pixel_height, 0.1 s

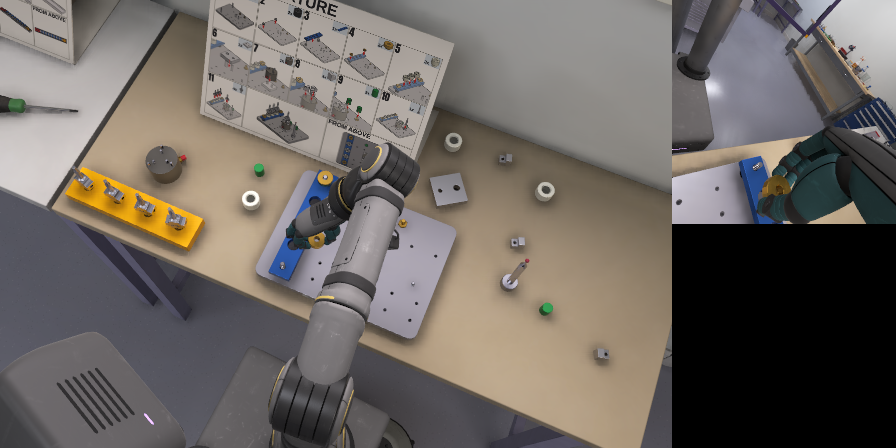R -25 992 372, 1 100 0, -99 1 -14, 20, tips 13 22 106, 17 54 105, 3 55 104. Base. Camera 1126, 1 93 38, 100 -1 0

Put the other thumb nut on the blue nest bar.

R290249123500478500485t500516496i500491497m501493497 B500500500
